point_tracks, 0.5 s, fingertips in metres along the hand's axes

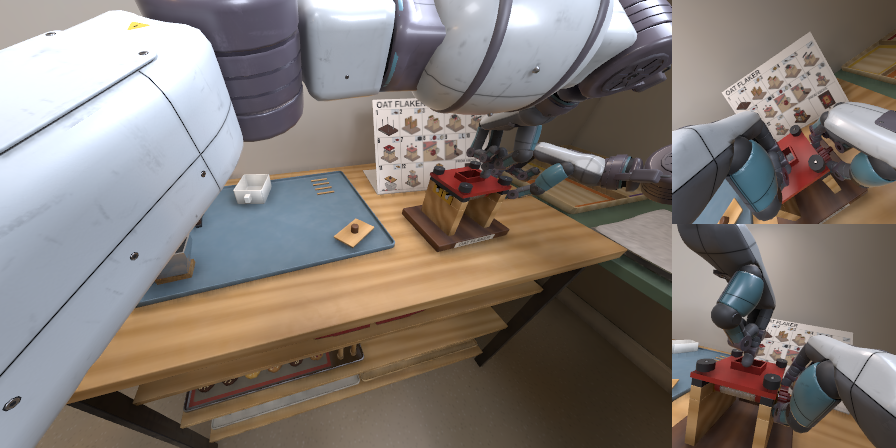R 411 -96 561, -54 42 73, -20 -91 37, 16, tips 22 34 153, 23 83 155, 9 56 78. L 339 -117 503, 1 78 63, 23 61 -76, 0, tips 29 -54 100, 25 -63 155, 8 -54 93. Camera 400, 0 -78 -62
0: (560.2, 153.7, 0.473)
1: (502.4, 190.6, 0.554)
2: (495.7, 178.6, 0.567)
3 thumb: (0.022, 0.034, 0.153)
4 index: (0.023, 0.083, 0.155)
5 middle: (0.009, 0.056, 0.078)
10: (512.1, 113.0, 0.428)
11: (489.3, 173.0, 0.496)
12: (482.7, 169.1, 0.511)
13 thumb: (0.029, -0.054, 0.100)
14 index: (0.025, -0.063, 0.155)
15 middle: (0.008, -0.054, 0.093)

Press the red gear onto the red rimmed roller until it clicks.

0: (559.4, 154.8, 0.477)
1: (500.8, 188.8, 0.561)
2: (496.9, 181.9, 0.568)
3 thumb: (0.022, 0.043, 0.151)
4 index: (0.024, 0.072, 0.152)
10: (511.7, 113.3, 0.429)
11: (489.0, 173.1, 0.497)
12: (482.5, 169.2, 0.512)
13 thumb: (0.030, -0.055, 0.100)
14 index: (0.025, -0.059, 0.154)
15 middle: (0.009, -0.054, 0.093)
